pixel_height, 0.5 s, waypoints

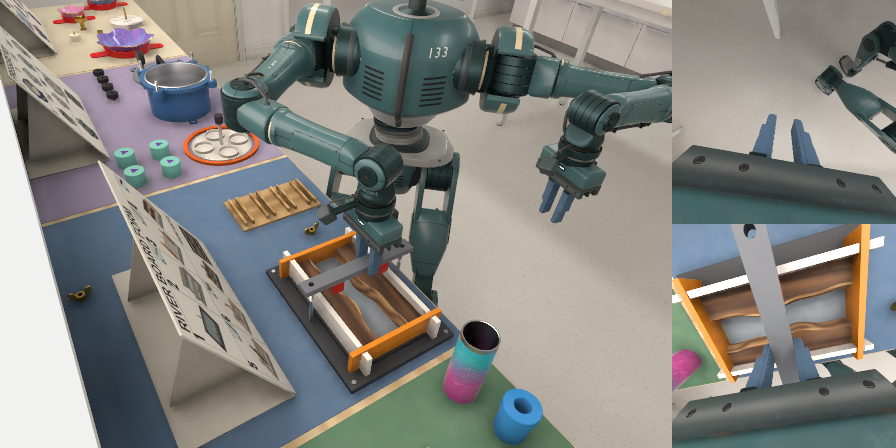R 88 626 635, 1 100 0, -53 0 85, 27. L 445 564 728, 0 100 0, -38 0 92, 22. Base. Camera 733, 3 65 76, 100 -5 0

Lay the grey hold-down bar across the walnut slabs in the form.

R366266094501500500473 L551210170500499501500 B500500500
